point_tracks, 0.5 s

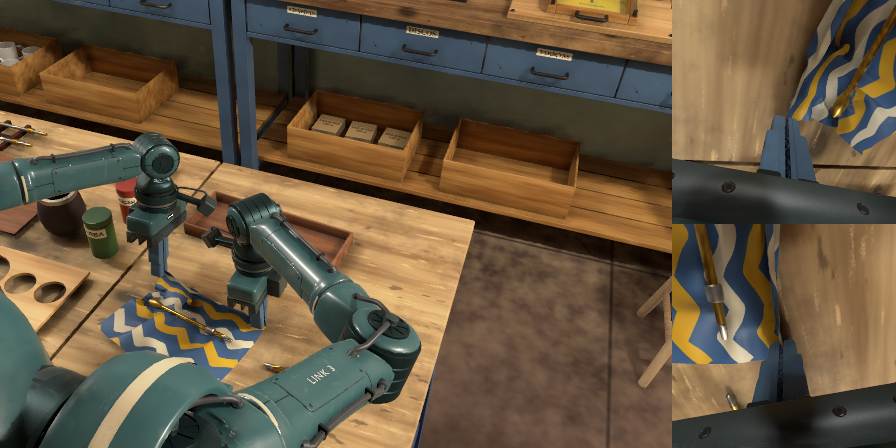R -125 153 1068, -4 77 63, 33 -59 74, 2. L -305 75 1137, -10 88 47, -31 42 -85, 2. Base. Camera 816, 4 -77 -63
0: (254.9, 263.2, 0.992)
1: (255.1, 322.4, 1.060)
2: (260.7, 313.0, 1.076)
10: (156.0, 204.6, 1.080)
11: (154.7, 269.7, 1.127)
12: (161.4, 263.7, 1.146)
base: (0.000, 0.000, 0.000)

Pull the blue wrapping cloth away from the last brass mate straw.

0: (256.9, 261.3, 0.994)
1: (256.8, 320.8, 1.061)
2: (262.8, 310.6, 1.079)
10: (159.8, 203.1, 1.088)
11: (158.5, 267.6, 1.136)
12: (164.6, 262.0, 1.153)
